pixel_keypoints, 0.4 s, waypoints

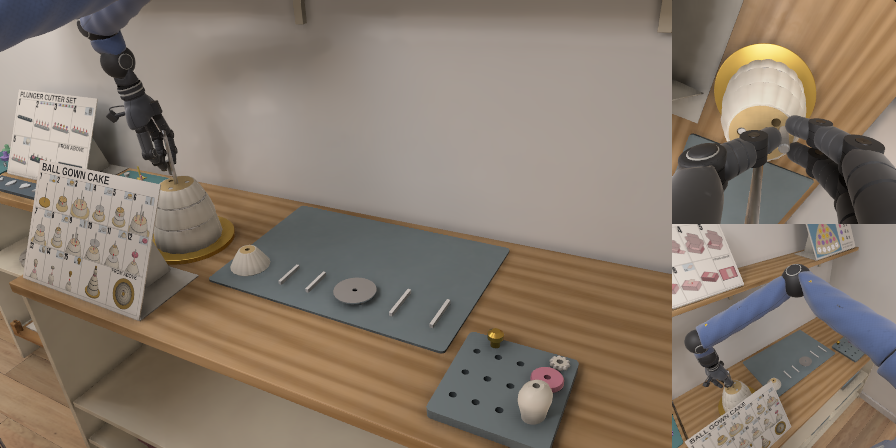R -438 -162 1537, 25 81 53, 8 -56 82, 4, tips 0 -14 177, 15 11 178, -15 14 179. Base. Camera 788, -10 -87 -49

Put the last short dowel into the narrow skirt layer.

R310345500327412501329408497t500501500i500500500m500498499 B500500500
